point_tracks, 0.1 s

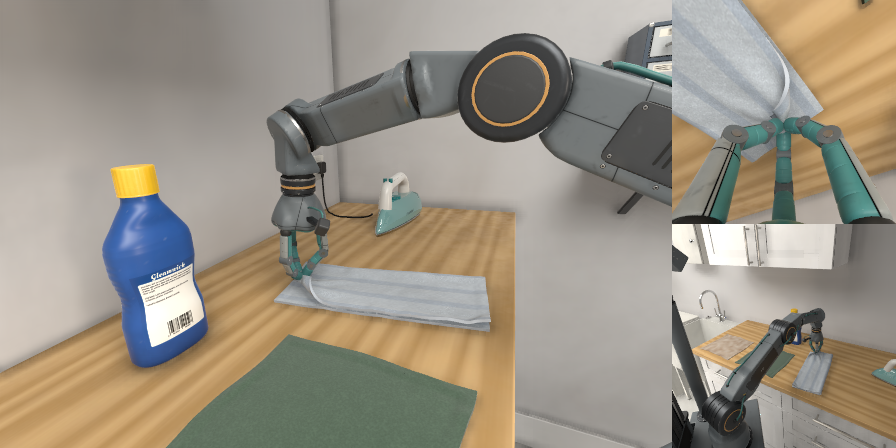R -66 87 628, -1 94 33, -100 -1 0, 2, tips 0 -9 146, 8 3 146, -8 5 147. Camera 304, -6 -96 -28
0: (297.8, 207.9, 0.588)
1: (305.4, 269.6, 0.628)
2: (293.4, 269.4, 0.628)
3: (0.000, -0.009, 0.146)
4: (0.008, 0.003, 0.146)
5: (-0.008, 0.005, 0.147)

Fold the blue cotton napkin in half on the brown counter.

0: (296.9, 214.2, 0.587)
1: (310.0, 275.8, 0.627)
2: (286.5, 275.0, 0.629)
3: (0.000, 0.012, 0.132)
4: (-0.020, -0.012, 0.124)
5: (0.021, -0.012, 0.123)
